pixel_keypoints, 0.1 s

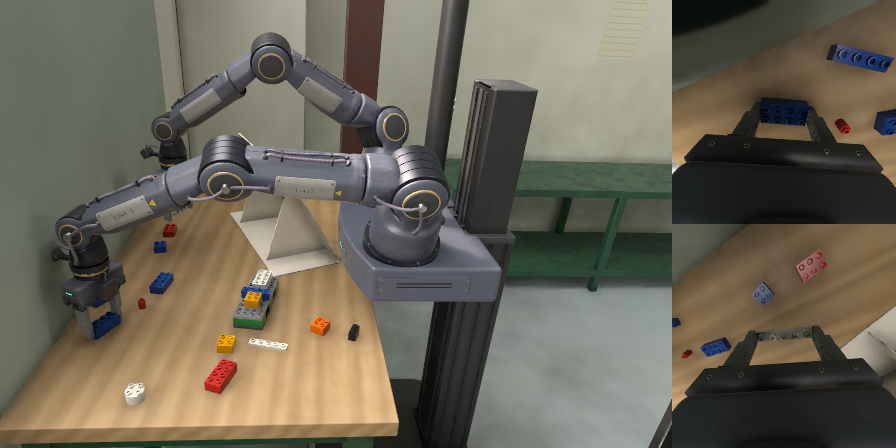R -424 -39 1248, -5 90 43, 33 -39 86, 79. L -485 205 964, -4 90 43, 37 -39 84, 63. Base. Camera 1439, 4 -90 -43

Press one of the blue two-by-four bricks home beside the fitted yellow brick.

R338414500332486504353468497 L256562493280623489251652497 B500500500
